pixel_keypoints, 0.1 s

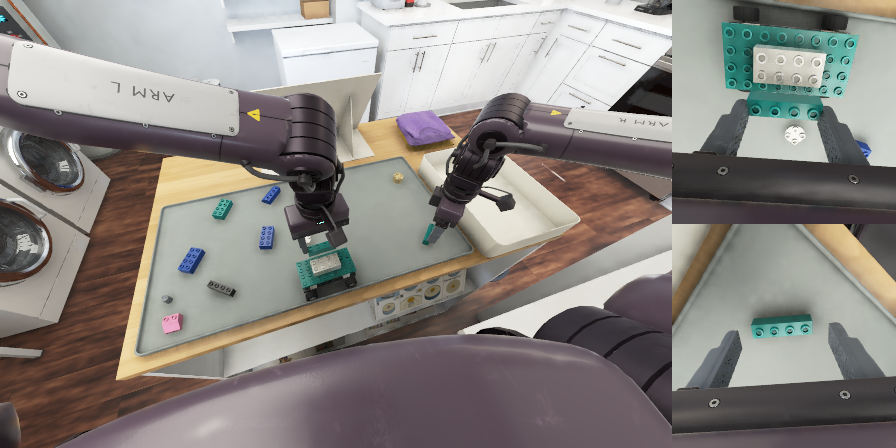R 263 5 584, 0 59 81, -47 72 -52, 78. L -34 41 495, 0 59 81, -94 27 -19, 62. Base. Head -12 54. Camera 539, 0 -58 -81

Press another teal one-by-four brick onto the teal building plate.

R615462535 L480482522469539520499525516 B500500500
